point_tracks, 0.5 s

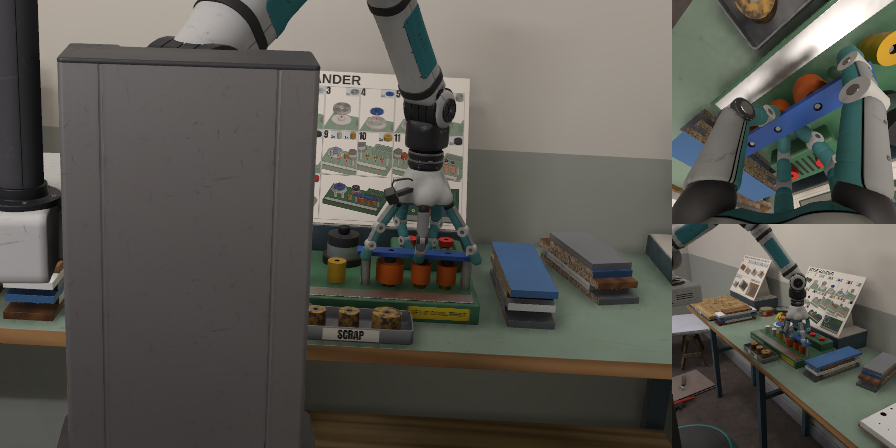R 142 47 1779, -5 95 29, 1 -29 96, 27, tips 0 -22 146, 90 -29 145, 12 17 146, -13 17 146, -96 -31 142. Base. Camera 646, 5 -95 -31
0: (422.5, 182.9, 1.744)
1: (418.1, 254.6, 1.757)
2: (416.4, 246.0, 1.802)
3: (0.000, -0.022, 0.146)
4: (0.090, -0.029, 0.145)
5: (0.012, 0.017, 0.146)
6: (-0.013, 0.017, 0.146)
7: (-0.096, -0.031, 0.142)
base: (0.000, 0.000, 0.000)

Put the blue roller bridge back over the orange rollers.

0: (422.6, 183.5, 1.744)
1: (418.3, 255.5, 1.756)
2: (416.5, 246.2, 1.804)
3: (0.000, -0.024, 0.146)
5: (0.014, 0.019, 0.146)
6: (-0.014, 0.019, 0.146)
